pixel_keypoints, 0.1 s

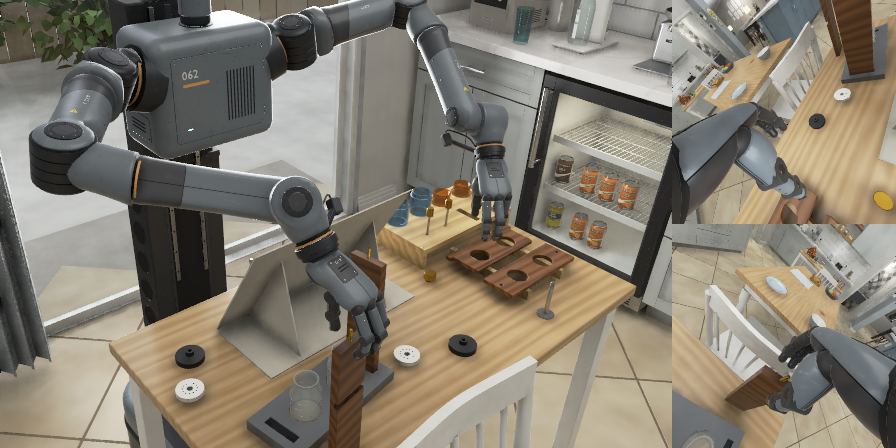R 26 164 1020, -4 86 51, 78 35 -52, 50, tips 17 13 124, 27 80 125, 6 80 124, -16 80 121. L 318 -4 1457, -4 86 51, -14 -51 85, 84, tips 16 4 124, 28 -96 125, 6 -97 124, -13 -40 66. Base. Camera 937, 3 -86 -51

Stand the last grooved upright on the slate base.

R519578511498660508533688511t500500500i500500500r500501500 L653422500t500500500i500500500m500501500r500500500 B500500500
